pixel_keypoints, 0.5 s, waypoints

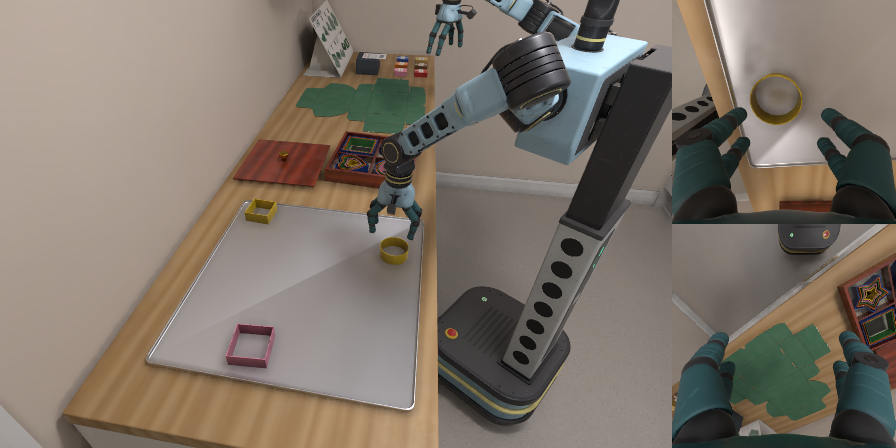R 371 -604 1430, 1 78 63, -71 44 -54, 112, tips 19 -66 131, 19 66 131, -19 66 131, -19 -66 131. L 141 7 1041, 0 77 63, -96 -17 21, 77, tips 19 47 131, 19 -46 131, -19 -47 131, -19 47 131. Base. Camera 1589, 0 -78 -63

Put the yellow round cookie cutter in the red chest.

R613176500618228500596240500 L562463495536517496578528494t500501500i500500500m500500500r500500500 B500500500
